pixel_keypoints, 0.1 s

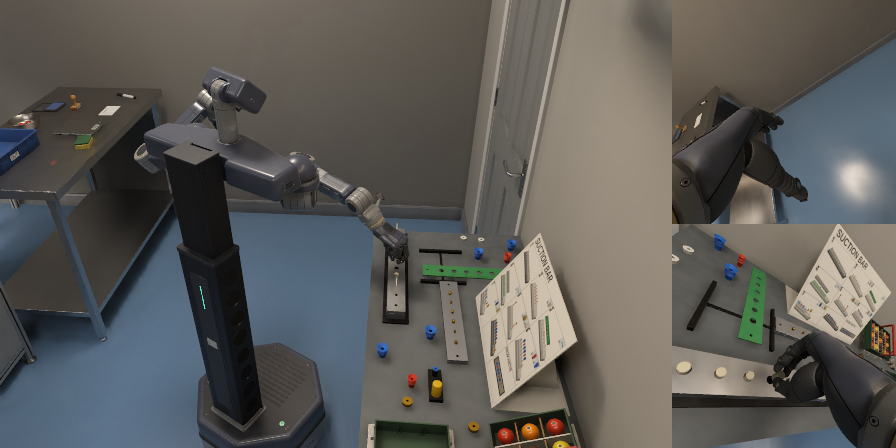R 199 113 1771, 9 84 54, 89 17 -43, 5, tips 16 34 124, 24 55 125, 6 55 125, -10 42 57, -22 41 52. L -453 -352 2226, 2 83 56, 0 56 -83, 96, tips 15 12 123, 21 -106 124, 4 -106 125, -13 -107 122, -28 -104 102. Base. Camera 2023, -2 -83 -56

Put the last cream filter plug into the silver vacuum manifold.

R558504501557548500562551502t500510497i499494498m500494497r500501499l500500499 L386330500 B500500500
